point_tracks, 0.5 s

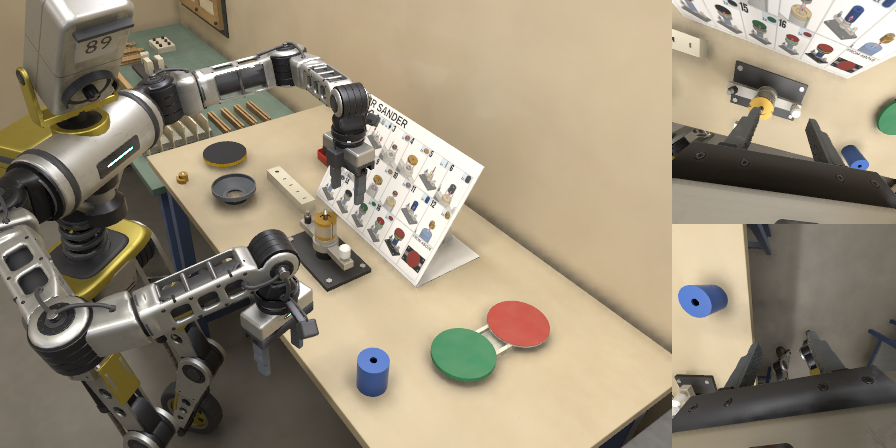R -90 210 985, -1 79 62, -66 46 -60, 64. L 24 -71 1281, -1 79 62, 63 48 -61, 64. Base. Camera 934, 0 -79 -62
0: (276.0, 299.9, 0.911)
1: (297.9, 337.4, 1.010)
2: (261.0, 368.0, 0.959)
10: (347.5, 140.0, 1.207)
11: (359.3, 198.7, 1.255)
12: (333.9, 180.7, 1.306)
base: (0.000, 0.000, 0.000)

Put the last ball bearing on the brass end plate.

0: (274.8, 300.6, 0.909)
1: (297.0, 338.2, 1.008)
2: (259.7, 368.7, 0.958)
10: (347.5, 140.5, 1.205)
11: (359.3, 199.2, 1.253)
12: (333.9, 181.2, 1.305)
base: (0.000, 0.000, 0.066)
